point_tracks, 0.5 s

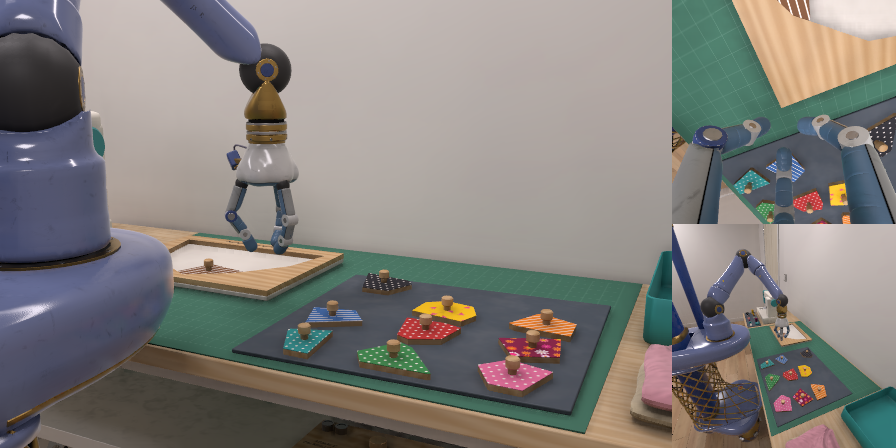R -100 26 1110, 0 98 20, 98 -4 17, 34, tips 0 -25 146, 22 13 146, -22 13 146. Base. Camera 346, -1 -98 -20
0: (266.3, 160.7, 1.086)
1: (249.9, 241.5, 1.106)
2: (286.1, 240.0, 1.115)
3: (0.000, -0.025, 0.146)
4: (0.022, 0.013, 0.146)
5: (-0.022, 0.013, 0.146)
base: (0.000, 0.000, 0.000)

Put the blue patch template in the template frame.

0: (311.4, 172.5, 1.020)
1: (293.3, 258.4, 1.039)
2: (331.4, 256.5, 1.048)
